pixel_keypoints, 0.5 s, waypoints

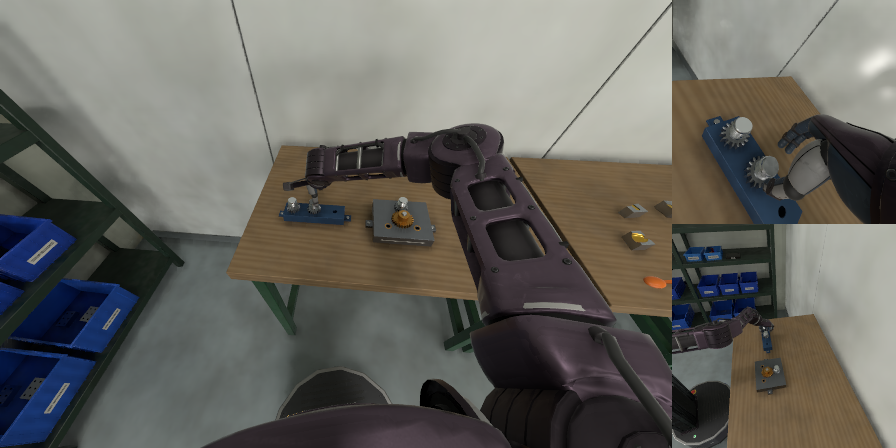R -66 -81 666, 0 63 78, -23 -75 61, 42, tips 13 12 104, 19 66 105, 5 67 105, -8 34 55, -18 33 50. Base. Head -8 51. Camera 551, 0 -63 -78

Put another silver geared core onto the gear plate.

R474421527479481521475456527t500499500i500500500m500500500r500500500l500500500 B500500500
